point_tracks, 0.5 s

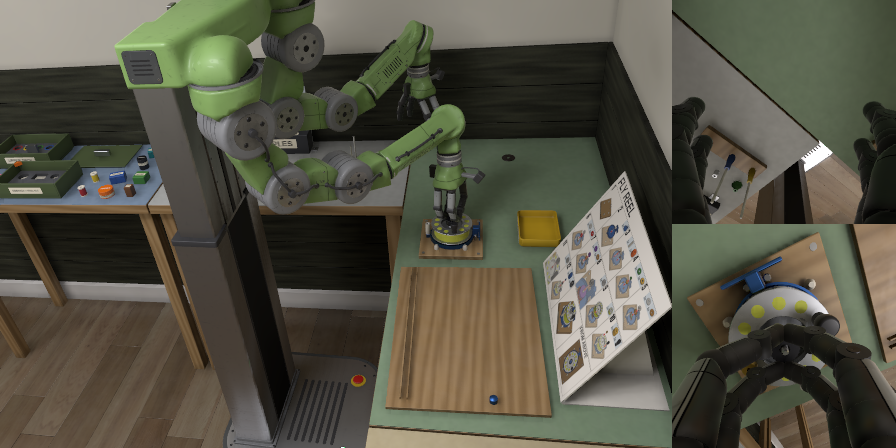R 295 -22 1631, 12 86 49, -55 47 -69, 0, tips 18 -4 145, 18 5 145, -18 4 145, -18 -6 145. L 244 -293 1846, 12 81 58, 53 44 -72, 126, tips 18 74 147, 18 -74 147, -18 -74 147, -18 74 147. Base. Camera 1041, -12 -81 -58
0: (448.8, 172.2, 1.573)
1: (452.0, 212.8, 1.638)
2: (448.7, 216.4, 1.624)
3: (0.018, -0.004, 0.145)
4: (0.018, 0.005, 0.145)
5: (-0.018, 0.004, 0.145)
6: (-0.018, -0.006, 0.145)
10: (417.7, 83.1, 1.776)
11: (435.9, 130.3, 1.793)
12: (404.0, 113.9, 1.898)
13: (0.018, 0.074, 0.147)
14: (0.018, -0.074, 0.147)
15: (-0.018, -0.074, 0.147)
16: (-0.018, 0.074, 0.147)
base: (0.000, 0.000, 0.000)

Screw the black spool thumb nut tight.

0: (448.9, 173.9, 1.575)
1: (454.4, 215.9, 1.633)
2: (446.5, 216.5, 1.635)
3: (0.018, 0.018, 0.131)
4: (0.018, -0.027, 0.124)
5: (-0.018, -0.028, 0.124)
6: (-0.018, 0.026, 0.125)
10: (418.0, 83.1, 1.777)
11: (436.1, 130.3, 1.793)
12: (404.2, 113.9, 1.899)
